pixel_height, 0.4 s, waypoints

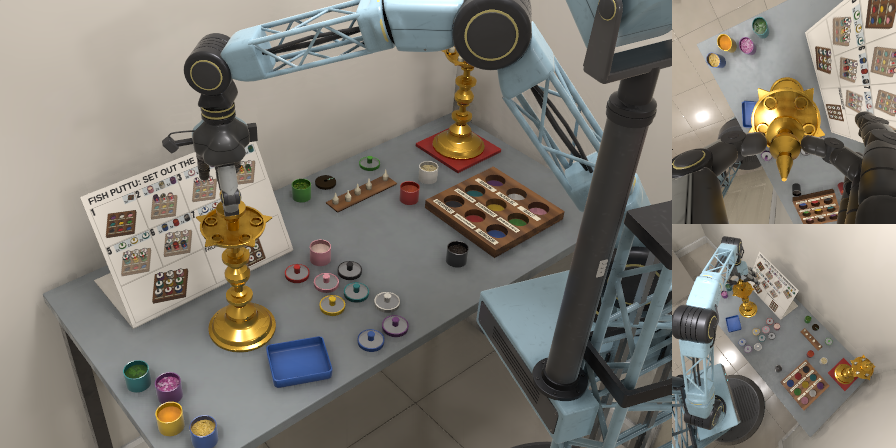R -200 936 1234, 1 100 -3, -26 3 97, 40, tips 0 -33 157, 30 100 174, 0 31 159, -30 106 172. Base. Camera 1284, 0 63 78, 100 0 0

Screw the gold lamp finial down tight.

R228197348501500500504t500498501i500524484m500502501r500517486 B500500500
